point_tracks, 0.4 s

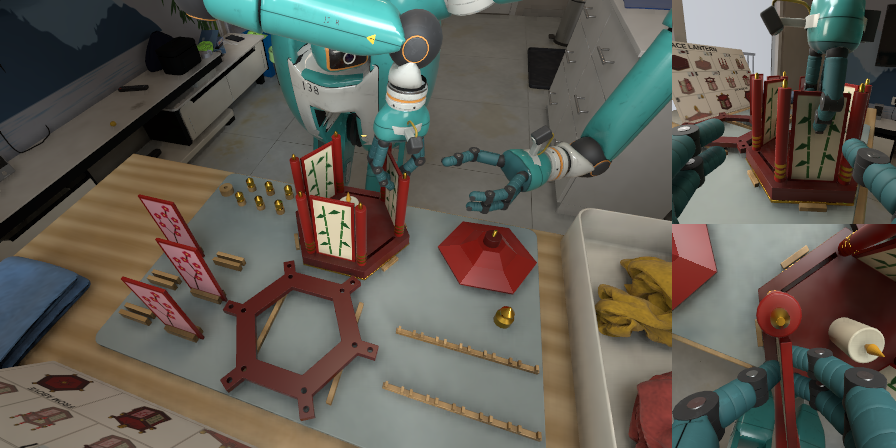R 105 -84 629, 0 69 72, -98 13 -12, 0, tips 0 -9 145, 12 7 147, -12 8 146. L 220 -77 596, -98 18 -8, -19 -72 67, 89, tips 0 54 145, 12 -53 146, -12 -53 147. Base. Camera 1340, -7 -67 -74
0: (401.5, 117.4, 0.543)
1: (397.6, 176.6, 0.631)
2: (387.0, 177.8, 0.628)
3: (0.000, -0.009, 0.145)
4: (0.012, 0.007, 0.147)
5: (-0.012, 0.008, 0.146)
10: (526.6, 167.1, 0.605)
11: (449.1, 159.9, 0.632)
12: (476.5, 200.1, 0.559)
13: (0.000, 0.054, 0.145)
14: (0.012, -0.053, 0.146)
15: (-0.012, -0.053, 0.147)
base: (0.000, 0.000, 0.000)

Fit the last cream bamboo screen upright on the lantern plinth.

0: (401.2, 117.5, 0.543)
1: (399.3, 176.4, 0.631)
2: (384.7, 178.1, 0.628)
3: (0.000, -0.014, 0.145)
4: (0.012, 0.014, 0.147)
5: (-0.012, 0.013, 0.147)
10: (526.6, 167.1, 0.605)
11: (449.0, 159.9, 0.632)
12: (476.5, 200.1, 0.559)
